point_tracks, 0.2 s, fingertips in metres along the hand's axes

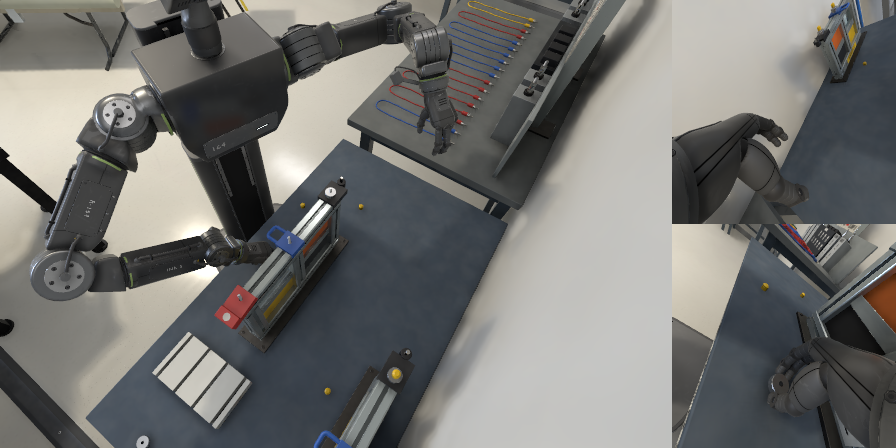R -216 104 1034, -3 51 86, 90 -36 24, 23, tips 13 22 104, 20 57 105, 5 58 105, -8 34 53, -18 33 49. L 222 -201 850, -3 51 86, -43 -78 45, 62, tips 13 -2 104, 20 -76 105, 5 -77 105, -8 -33 56, -18 -33 50. Base. Camera 965, 2 -51 -86
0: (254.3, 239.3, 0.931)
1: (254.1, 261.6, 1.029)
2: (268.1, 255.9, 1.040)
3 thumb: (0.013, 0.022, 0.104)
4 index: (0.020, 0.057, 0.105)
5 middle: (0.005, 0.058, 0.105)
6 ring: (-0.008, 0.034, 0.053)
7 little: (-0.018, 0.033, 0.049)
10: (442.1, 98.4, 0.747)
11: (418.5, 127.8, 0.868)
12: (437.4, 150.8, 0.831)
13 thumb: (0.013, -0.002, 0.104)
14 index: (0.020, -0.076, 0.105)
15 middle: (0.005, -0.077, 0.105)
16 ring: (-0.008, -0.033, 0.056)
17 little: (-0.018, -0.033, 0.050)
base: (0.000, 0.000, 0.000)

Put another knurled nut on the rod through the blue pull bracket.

0: (251.1, 235.4, 0.906)
1: (253.7, 257.7, 1.005)
2: (263.0, 253.7, 1.012)
3 thumb: (0.014, 0.028, 0.103)
4 index: (0.020, 0.053, 0.105)
5 middle: (0.005, 0.054, 0.105)
6 ring: (-0.008, 0.034, 0.051)
7 little: (-0.017, 0.033, 0.047)
10: (442.1, 98.4, 0.746)
11: (418.5, 127.8, 0.868)
12: (437.4, 150.9, 0.831)
